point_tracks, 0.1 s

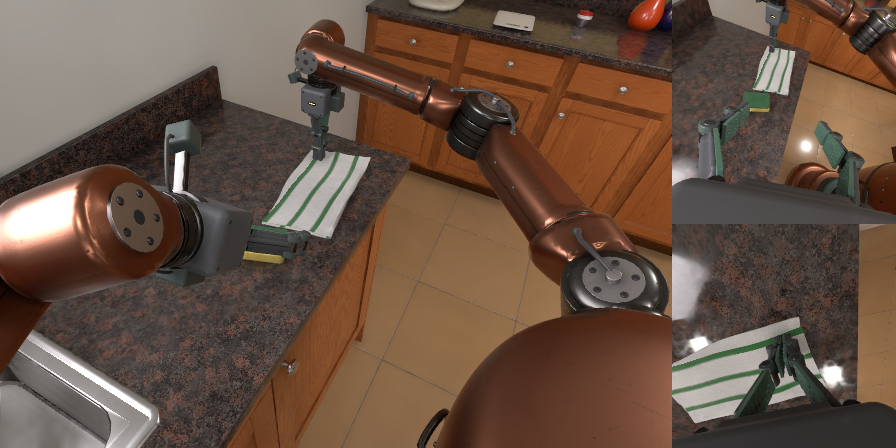R -42 -180 1025, -6 72 69, 40 -62 67, 1. L -100 4 528, 23 -1 97, 93 29 -22, 110. Camera 1511, 5 -72 -69
0: (319.9, 106.9, 0.942)
1: (316.4, 152.9, 1.018)
2: (319.9, 148.7, 1.032)
10: (207.6, 227.5, 0.411)
11: (303.5, 240.9, 0.514)
12: (213.0, 211.5, 0.542)

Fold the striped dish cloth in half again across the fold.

0: (318.4, 103.2, 0.934)
1: (314.9, 150.6, 1.008)
2: (318.6, 145.0, 1.027)
10: (207.5, 227.3, 0.412)
11: (303.5, 240.9, 0.514)
12: (212.7, 211.4, 0.543)
